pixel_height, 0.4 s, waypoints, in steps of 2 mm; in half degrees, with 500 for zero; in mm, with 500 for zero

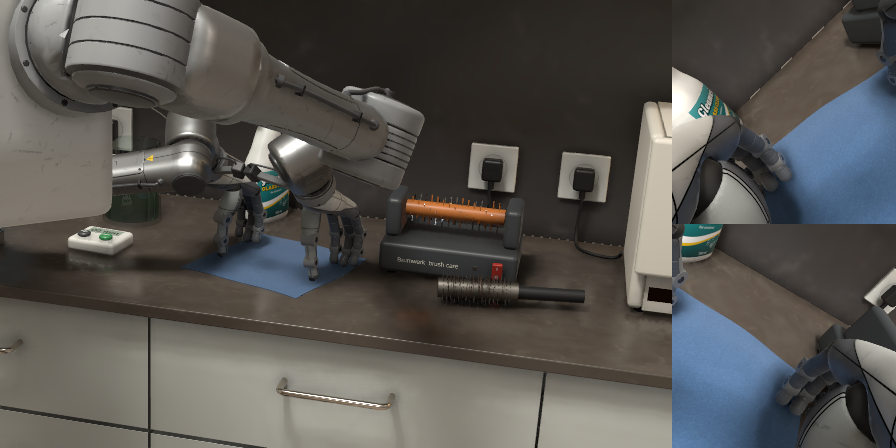R 14 609 1673, 1 100 2, 53 -2 85, 64, tips 12 11 134, 25 91 136, 6 91 135, -11 92 131. L -130 607 1754, 2 100 3, -48 3 -87, 64, tips 12 -11 134, 25 -91 136, 6 -91 135, -11 -92 131. Camera 1529, 2 31 95, 100 -5 0

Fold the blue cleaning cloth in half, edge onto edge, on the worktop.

R324267456500500500501t500499500i500500500m500500500r500500500 L238245457500500500501t500500500i500500500r500500500
